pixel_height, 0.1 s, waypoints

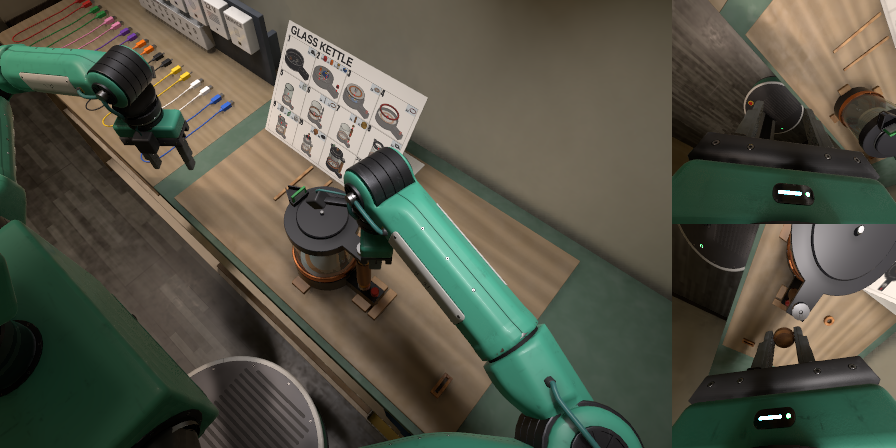R 30 664 332, 0 100 0, 5 0 100, 29. L -358 643 534, 1 100 0, 100 -1 -9, 59. Base. Camera 916, -5 86 51, 100 6 0

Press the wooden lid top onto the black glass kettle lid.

R346223261501500500494 L172161272501499501500 B500500500
